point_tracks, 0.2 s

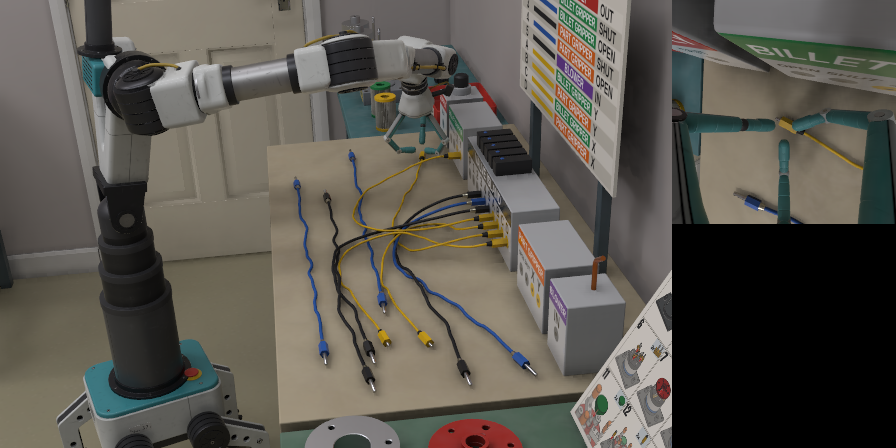R 206 -164 2251, 14 70 70, -22 71 -67, 25, tips 0 -19 167, 16 10 167, -16 9 167. Base. Camera 877, -6 -89 -45
0: (416.7, 115.9, 2.167)
1: (422.1, 148.9, 2.266)
2: (419.1, 161.2, 2.236)
3: (0.000, -0.019, 0.167)
4: (0.016, 0.010, 0.167)
5: (-0.016, 0.009, 0.167)
base: (0.000, 0.000, 0.000)

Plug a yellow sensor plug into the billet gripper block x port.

0: (416.7, 119.6, 2.178)
1: (422.4, 153.7, 2.274)
2: (419.3, 165.0, 2.245)
4: (0.015, 0.009, 0.167)
